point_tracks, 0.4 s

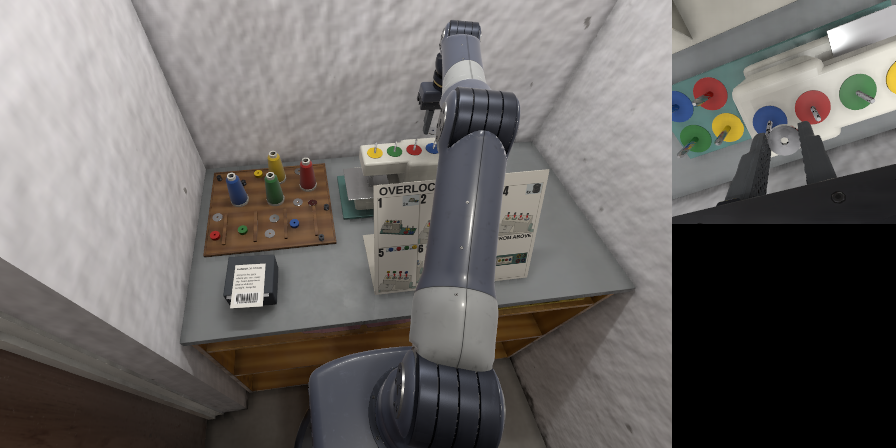R 257 -252 869, -1 59 81, -100 4 -4, 28. Base. Head -7 54. Camera 818, 0 -59 -81
0: (445.1, 85.3, 0.772)
1: (441.4, 127.2, 0.870)
2: (423.4, 127.8, 0.868)
base: (0.000, 0.000, 0.000)
head: (-0.127, 0.942)

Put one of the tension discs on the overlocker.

0: (450.3, 91.6, 0.793)
1: (441.2, 131.9, 0.891)
2: (433.8, 132.1, 0.890)
head: (-0.126, 0.941)
